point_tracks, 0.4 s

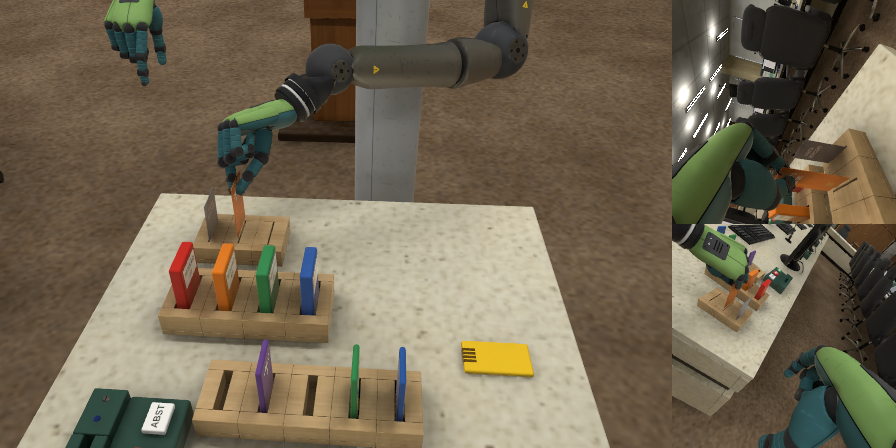R -316 -271 1010, 5 81 59, -9 59 -80, 51, tips 15 2 124, 15 92 125, 6 44 74, -10 40 66, -21 39 59. L -145 -56 851, -17 98 -3, 96 17 24, 0, tips 14 -41 123, 17 -50 125, 6 -45 63, -10 -43 56, -22 -42 51. Camera 581, -1 -80 -60
0: (134.4, -6.0, 0.939)
1: (159.0, 58.5, 1.039)
2: (145.0, 74.1, 0.981)
3: (0.015, 0.002, 0.124)
4: (0.015, 0.092, 0.125)
5: (0.006, 0.044, 0.074)
6: (-0.010, 0.040, 0.066)
7: (-0.021, 0.039, 0.059)
10: (249.6, 104.0, 0.855)
11: (241.9, 186.0, 0.853)
12: (228.2, 183.4, 0.848)
13: (0.014, -0.041, 0.123)
14: (0.017, -0.050, 0.125)
15: (0.006, -0.045, 0.063)
16: (-0.010, -0.043, 0.056)
17: (-0.022, -0.042, 0.051)

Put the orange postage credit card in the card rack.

0: (134.3, -5.9, 0.940)
1: (159.0, 58.5, 1.039)
2: (144.8, 74.2, 0.981)
3: (0.014, 0.001, 0.124)
7: (-0.022, 0.039, 0.059)
10: (250.1, 108.4, 0.859)
11: (242.4, 190.0, 0.857)
12: (228.8, 187.4, 0.852)
13: (0.024, -0.066, 0.111)
14: (0.022, -0.023, 0.111)
15: (0.006, -0.044, 0.064)
16: (-0.010, -0.042, 0.056)
17: (-0.021, -0.041, 0.051)
